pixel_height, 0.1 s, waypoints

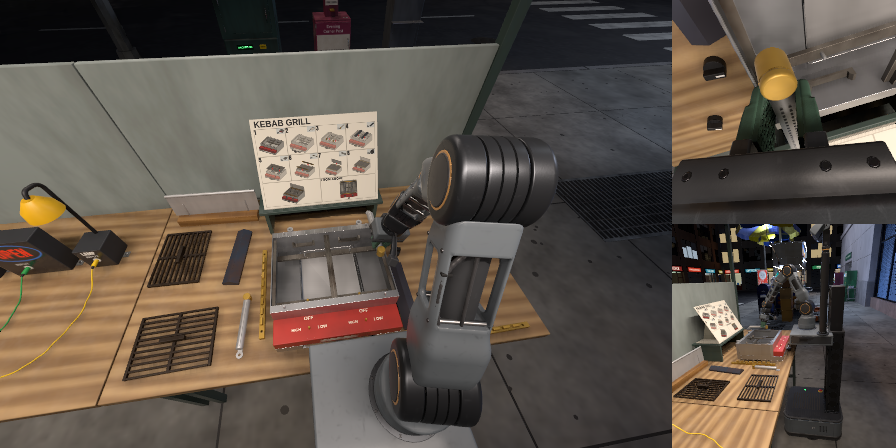R 134 624 452, -21 96 18, -97 -19 -13, 21. Base. Head -8 50. Camera 802, 0 77 64, 100 0 0

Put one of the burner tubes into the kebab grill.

R372242177499497501479
